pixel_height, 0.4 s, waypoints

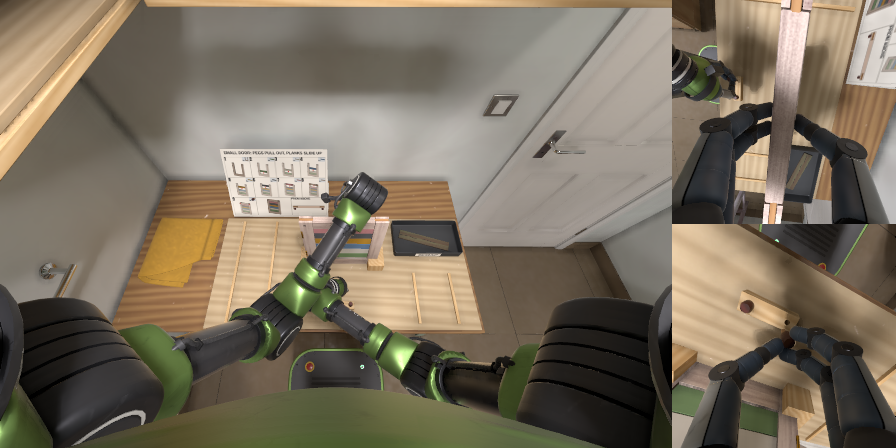R -7 947 240, 1 100 2, -86 2 -51, 0, tips 0 -9 144, 12 15 147, -12 1 143. L 22 713 414, -19 98 -5, -1 5 100, 16, tips 0 16 144, 12 -17 146, -12 -17 146. Base. Head 0 60. Camera 1042, 0 87 49, 100 0 0

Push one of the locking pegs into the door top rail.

R332282148538471485500t500514494i500479491m500500501 L342221327500500500485t500483493i500518492m500516494 B500500500 E500500
